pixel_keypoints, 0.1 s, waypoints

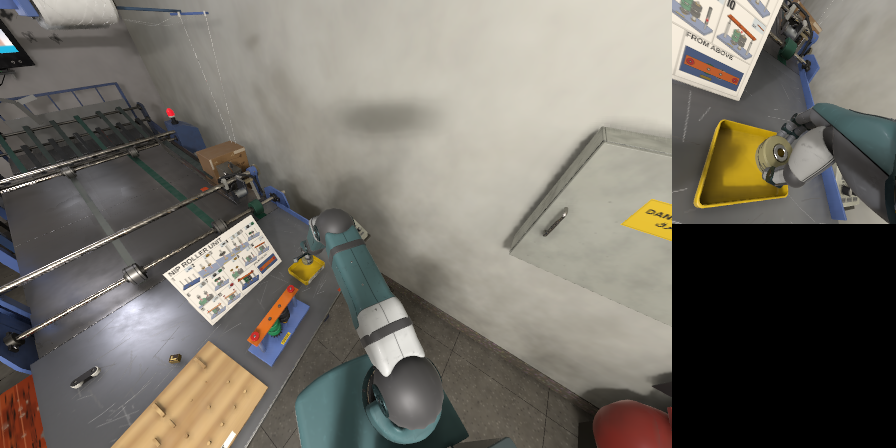R -142 166 1107, 0 72 70, -39 -64 66, 48, tips 16 15 124, 24 77 125, 6 78 125. Base. Camera 993, 0 -72 -69

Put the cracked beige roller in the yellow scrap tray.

R466527505471557509467545500t501521496i499489498m500489497 B500500500
